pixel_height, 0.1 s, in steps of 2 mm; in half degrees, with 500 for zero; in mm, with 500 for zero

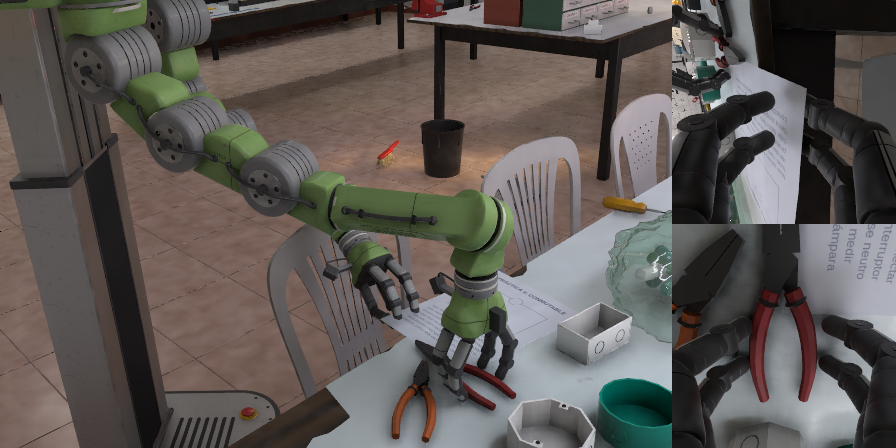R 168 662 878, 0 100 0, 82 0 58, 53, tips 18 -32 147, 18 38 146, -18 38 146, -18 -39 146. L 78 674 1080, 46 49 -74, -26 87 42, 13, tips 18 14 147, 18 -15 147, -18 -15 147, -18 13 147. Camera 1447, -2 42 91, 100 6 0

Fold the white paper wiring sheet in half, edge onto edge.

R471377391500500501492t500504500i500495500m500495500r500505500 L401312387500500500491t500495500i500505500m500505500r500494500
